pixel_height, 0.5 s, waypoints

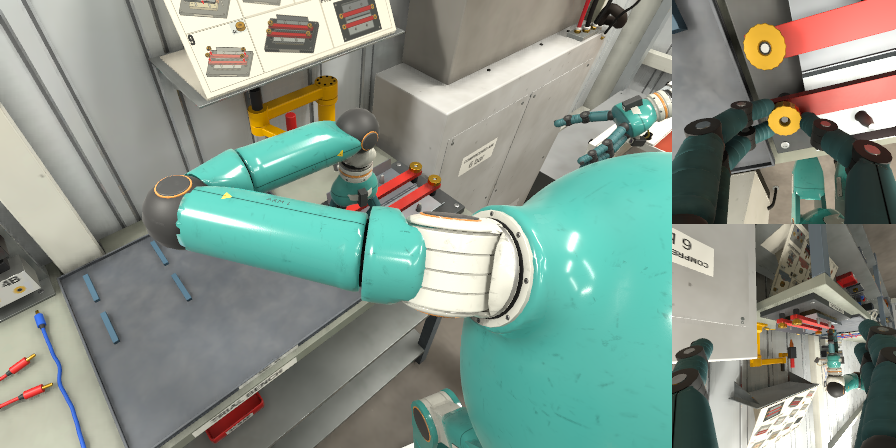R 526 532 728, -83 56 2, -2 0 -100, 126, tips 0 -75 146, 12 74 147, -12 74 147. L 35 611 541, 0 100 -1, 93 0 38, 21, tips 0 22 145, 12 -17 147, -12 -15 147. Base. Camera 683, 0 74 67, 100 0 0

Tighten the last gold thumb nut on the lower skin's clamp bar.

R572140151500500500500t500500500i500500500m500500500 L352227072501616499485t500486495i500513495m500513495 B500500500
